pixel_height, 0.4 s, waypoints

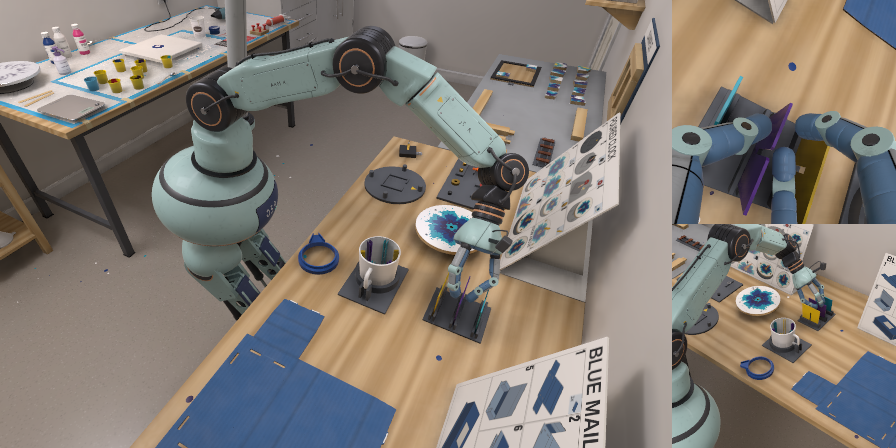R 257 652 540, -30 75 -59, -89 0 46, 21, tips 0 -19 146, 16 9 147, -16 9 147. Base. Camera 737, 0 66 75, 100 -1 0

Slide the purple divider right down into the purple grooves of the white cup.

R459297075500500500501t500500500i501500500m499501500 B500500500
